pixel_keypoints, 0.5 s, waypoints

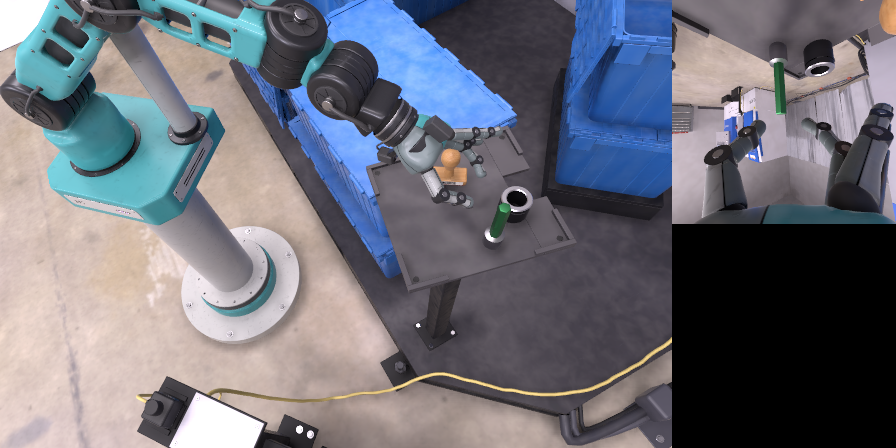R 188 -55 605, 79 55 26, 45 -82 36, 37, tips 0 -27 122, 19 85 110, 0 25 123, -19 85 110. Camera 659, -14 -47 -87

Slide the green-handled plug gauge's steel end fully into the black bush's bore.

R601407521657504517669456518t500500500i500502498m500500500r500502498
